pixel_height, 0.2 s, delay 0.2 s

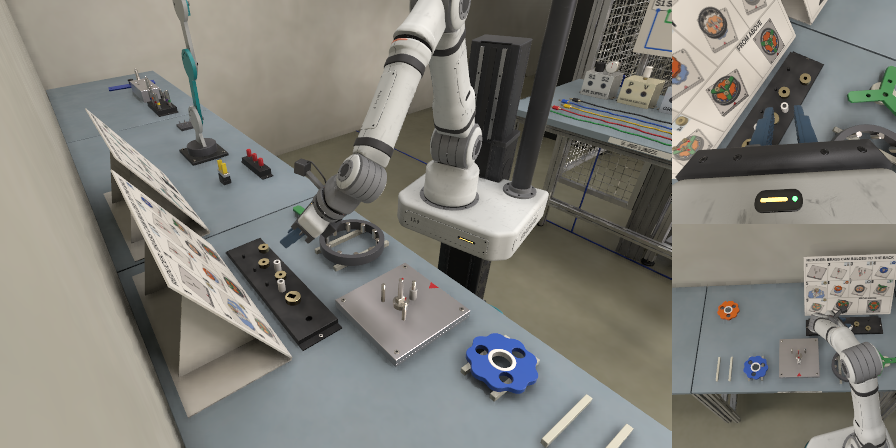R -117 501 690, -65 71 25, 36 0 93, 26. Camera 619, -3 56 82, 100 4 0

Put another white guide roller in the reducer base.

R282252071500508500500
